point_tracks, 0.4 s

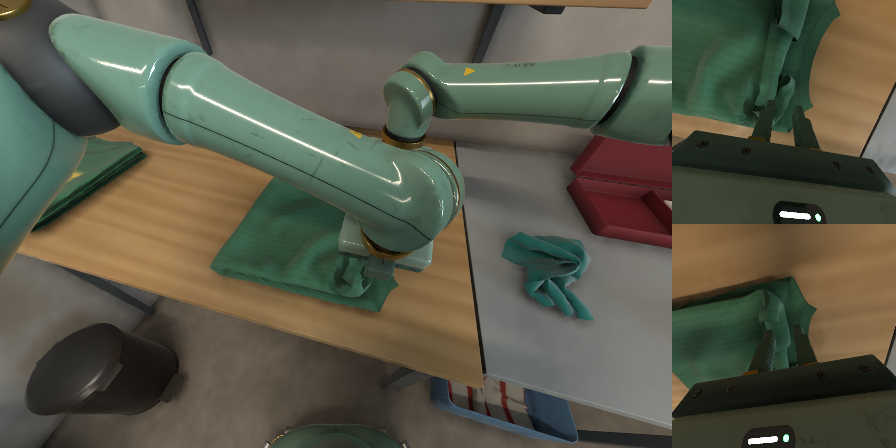R 102 -55 481, -5 62 79, 97 22 -11, 26. L 63 63 384, 1 41 91, 97 21 -11, 26. Base. Head 0 50. Camera 413, 0 -64 -77
0: (398.4, 147.3, 0.387)
1: (372.6, 194.8, 0.484)
2: (394.1, 199.3, 0.479)
10: (386.0, 234.7, 0.275)
11: (385.9, 263.5, 0.382)
12: (359.3, 257.3, 0.387)
base: (0.000, 0.000, 0.000)
head: (0.000, 0.873)

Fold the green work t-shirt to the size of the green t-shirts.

0: (370.7, 135.7, 0.386)
1: (357.8, 187.9, 0.482)
2: (379.7, 190.1, 0.472)
10: (346.6, 220.2, 0.272)
11: (367.2, 255.5, 0.373)
12: (340.3, 251.0, 0.383)
